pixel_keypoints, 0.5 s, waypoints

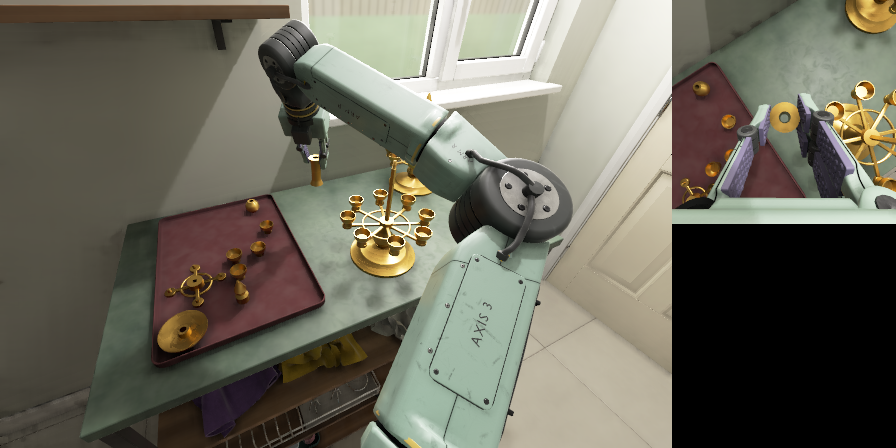R -48 -155 639, 8 38 92, 99 11 -13, 29. Base. Camera 520, 0 -79 -62

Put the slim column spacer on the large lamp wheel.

R575257258553345302573346304 B500500500
